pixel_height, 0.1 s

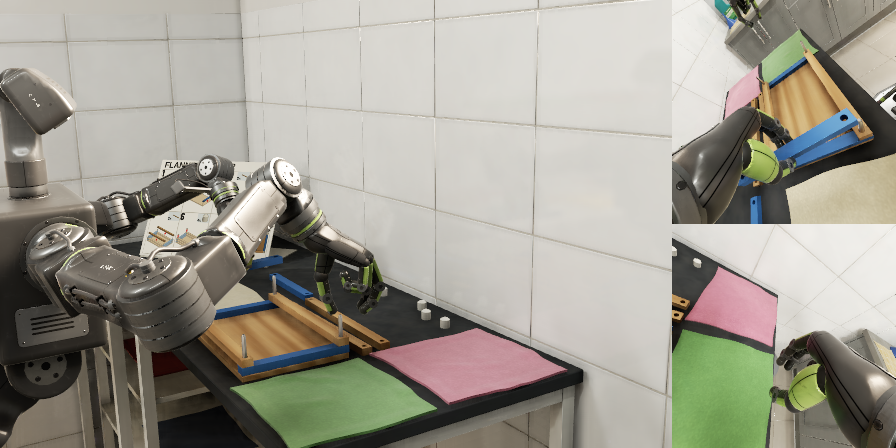R 6 372 1122, 0 100 0, 99 0 16, 32, tips 15 24 124, 24 70 125, 7 71 125, -10 40 66, -21 39 59. L -226 429 1592, 1 100 -1, -57 2 82, 16, tips 15 -32 124, 24 -63 126, 7 -63 125, -10 -42 56, -22 -42 51. Base. Camera 549, -1 21 98, 100 3 0

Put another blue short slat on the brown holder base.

R346304178500500500501t500500500i500500500m500500500r500500500l501500500 L232269113500512501485t502477491i498512496m499512495r500500500l500500500 B500500500
